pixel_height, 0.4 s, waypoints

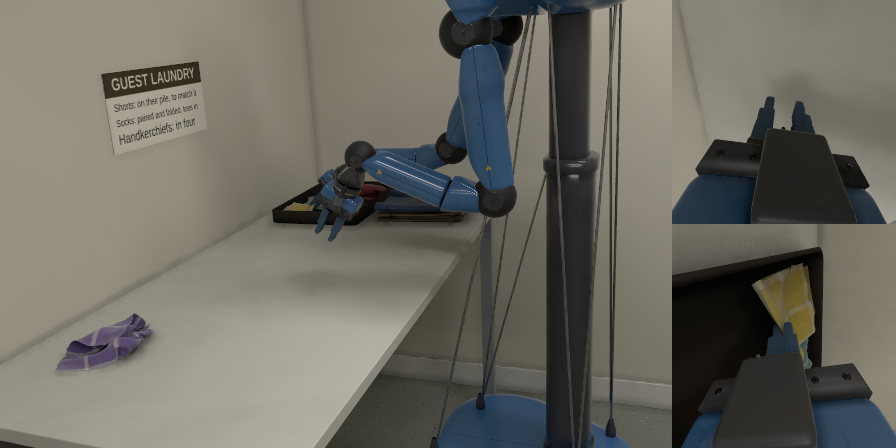R -112 552 2283, -70 65 29, -60 -76 25, 2. L -62 485 1697, -43 86 27, 80 50 -33, 28. Base. Camera 601, -2 27 96, 100 8 0

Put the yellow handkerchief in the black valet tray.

R317206036499500498499 L326231116500500500500 B500500500
